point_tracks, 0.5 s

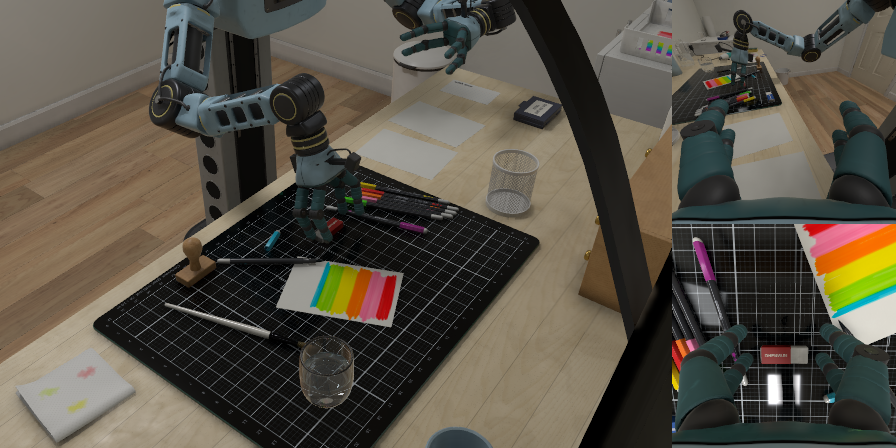R -2 -6 1167, 27 87 41, -59 49 -64, 75, tips 19 -46 131, 19 45 131, -19 45 131, -19 -45 132. L 196 -364 1441, -77 52 -37, -62 -45 65, 112, tips 19 66 131, 19 -66 131, -19 -66 131, -19 66 131. Camera 746, 1 -79 -61
0: (314.1, 155.8, 1.117)
1: (349.9, 206.1, 1.198)
2: (316.8, 233.0, 1.137)
3: (0.019, -0.046, 0.131)
4: (0.019, 0.045, 0.131)
5: (-0.019, 0.045, 0.131)
6: (-0.019, -0.045, 0.132)
10: (466.5, 28.2, 1.485)
11: (405.9, 43.1, 1.483)
12: (449.5, 60.9, 1.398)
13: (0.019, 0.066, 0.131)
14: (0.019, -0.066, 0.131)
15: (-0.019, -0.066, 0.131)
16: (-0.019, 0.066, 0.131)

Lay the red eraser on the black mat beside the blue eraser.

0: (313.9, 161.9, 1.125)
1: (348.5, 212.5, 1.202)
2: (317.9, 237.6, 1.146)
3: (0.019, -0.040, 0.131)
4: (0.019, 0.040, 0.131)
5: (-0.019, 0.040, 0.131)
6: (-0.019, -0.041, 0.132)
10: (466.5, 28.2, 1.485)
11: (405.9, 43.1, 1.483)
12: (449.5, 60.8, 1.398)
